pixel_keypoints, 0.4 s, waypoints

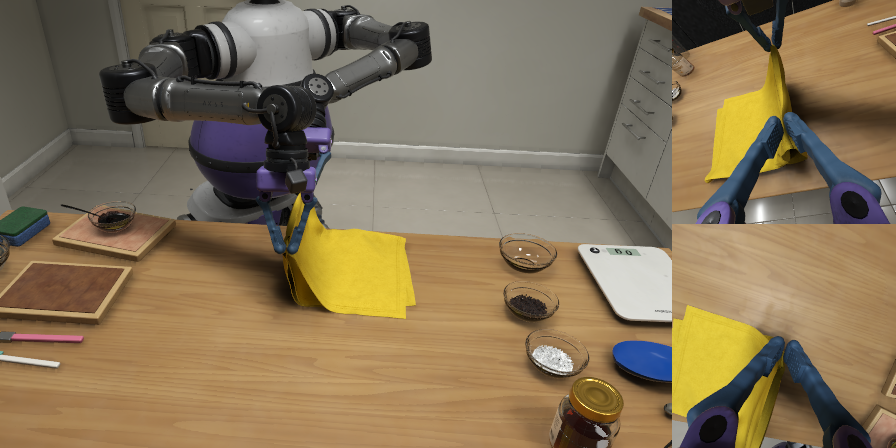R -78 33 848, -2 97 23, -100 -3 1, 2. L -62 -69 1008, -7 91 -41, -100 -6 6, 3. Camera 1356, 2 -85 -53

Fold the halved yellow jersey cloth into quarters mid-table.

R417460536426568536410567536 L446397526431478530446479530
